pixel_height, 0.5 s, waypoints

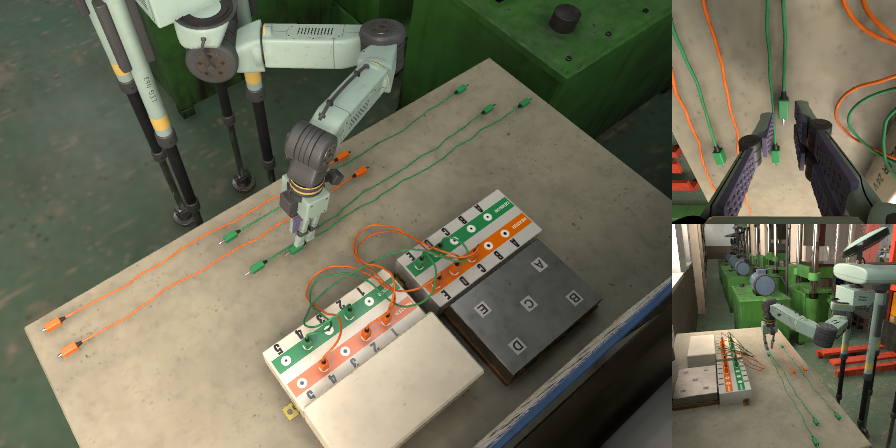R -64 940 549, -12 99 -9, 61 0 -79, 21. Base. Camera 1009, 1 86 52, 100 -1 0

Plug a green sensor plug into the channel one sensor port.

R299241024500500500500
